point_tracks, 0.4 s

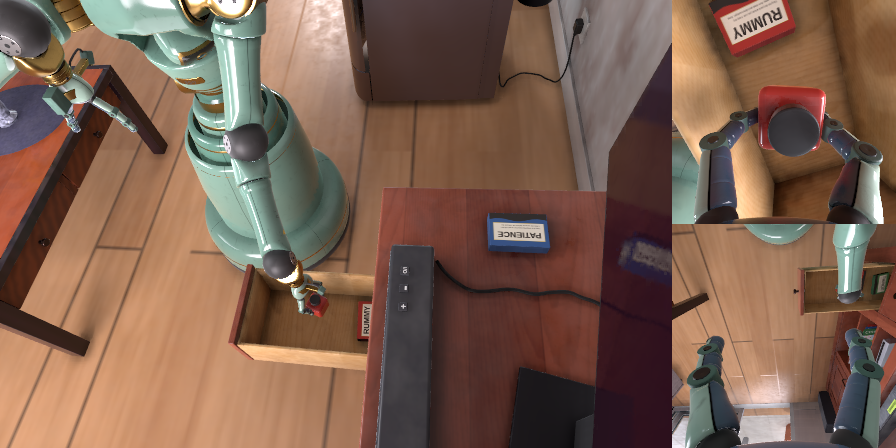R -355 -148 688, 15 50 85, 98 4 -19, 83, tips 0 -50 96, 0 49 97. L -43 178 1030, 41 59 70, -48 79 -38, 34, tips 0 26 96, 0 -18 97. Camera 1337, -15 -50 -85
0: (47.6, 62.5, 0.585)
1: (72.6, 126.0, 0.697)
2: (132.3, 125.7, 0.678)
3: (0.000, -0.050, 0.096)
4: (0.000, 0.049, 0.097)
10: (291.0, 274.6, 0.946)
11: (310.2, 311.3, 1.020)
12: (321.9, 291.2, 1.041)
13: (0.000, 0.026, 0.096)
14: (0.000, -0.018, 0.097)

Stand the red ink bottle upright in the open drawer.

0: (59.7, 77.8, 0.605)
1: (82.1, 137.2, 0.717)
2: (140.4, 137.2, 0.698)
10: (294.4, 278.7, 0.967)
11: (314.7, 311.6, 1.043)
12: (322.9, 297.3, 1.058)
13: (0.000, 0.000, 0.087)
14: (0.000, 0.017, 0.076)
